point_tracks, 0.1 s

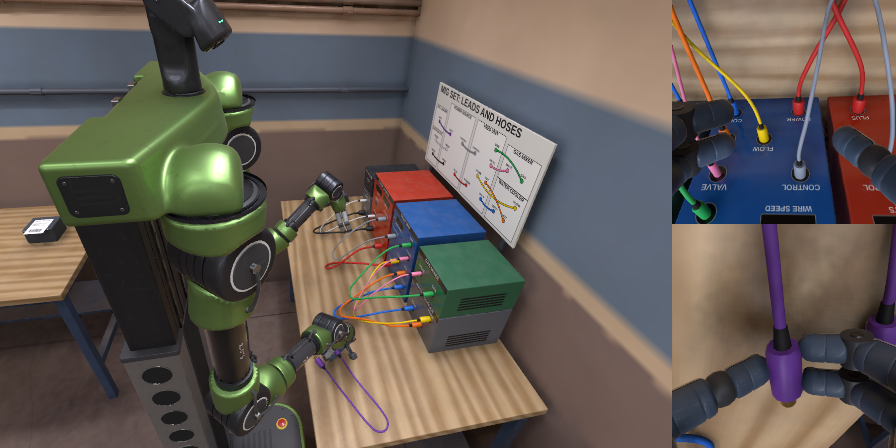R 0 437 1207, -15 72 68, -82 30 -49, 16, tips 0 -16 128, 12 16 130, -12 17 130. L 41 4 1382, 30 78 55, -4 -56 83, 60, tips 0 39 138, 12 -38 139, -12 -38 139. Base. Camera 1061, 4 -83 -56
0: (340.8, 334.0, 1.125)
1: (339.4, 349.3, 1.216)
2: (330.8, 354.3, 1.198)
3: (0.000, -0.016, 0.128)
4: (0.012, 0.016, 0.130)
5: (-0.012, 0.017, 0.130)
10: (336.2, 198.9, 1.316)
11: (344.7, 218.4, 1.415)
12: (346.2, 230.1, 1.349)
13: (0.000, 0.039, 0.138)
14: (0.012, -0.038, 0.139)
15: (-0.012, -0.038, 0.139)
base: (0.000, 0.000, 0.000)

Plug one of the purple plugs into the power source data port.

0: (347.6, 331.2, 1.084)
1: (342.6, 345.0, 1.178)
2: (337.2, 347.6, 1.169)
3: (0.000, -0.012, 0.126)
4: (0.012, 0.014, 0.128)
5: (-0.012, 0.015, 0.129)
10: (336.2, 198.9, 1.316)
11: (344.7, 218.4, 1.415)
12: (346.1, 230.1, 1.349)
13: (0.000, 0.039, 0.137)
14: (0.012, -0.038, 0.138)
15: (-0.012, -0.038, 0.138)
